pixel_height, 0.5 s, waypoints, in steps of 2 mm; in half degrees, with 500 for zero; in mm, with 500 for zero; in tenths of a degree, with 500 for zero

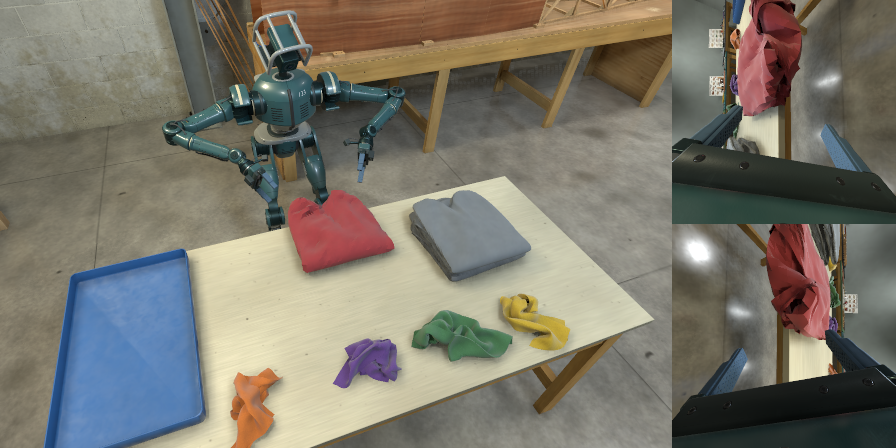R -265 1069 1271, 68 46 -57, 33 -89 -32, 110. L 105 1069 1398, -19 46 -87, 7 89 46, 110. Base. Camera 1938, 0 70 71, 100 0 0

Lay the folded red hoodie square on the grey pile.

R289210415486497488500 L352196414481503501500
